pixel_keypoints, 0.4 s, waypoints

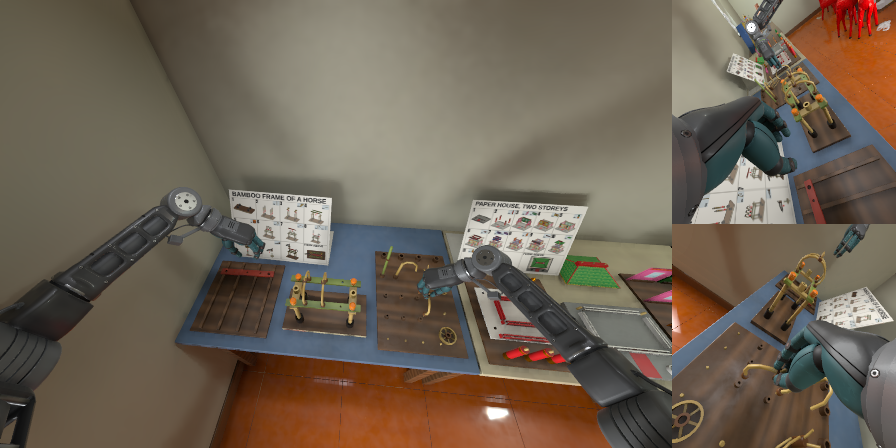R 306 229 738, 0 65 76, -100 -7 6, 6, tips 15 34 125, 24 54 126, 7 55 126, -10 41 58. L -267 90 676, 0 65 76, -100 0 -1, 36, tips 15 -21 125, 24 -72 125, 6 -72 125, -10 -40 66. Base. Camera 856, 0 -65 -76

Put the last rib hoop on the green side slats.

R575553377567586393561585392t501509498i499496499m500496498r500500500 L398506500403543500420543500t500500500i500500500m500500500r500500499 B500500500
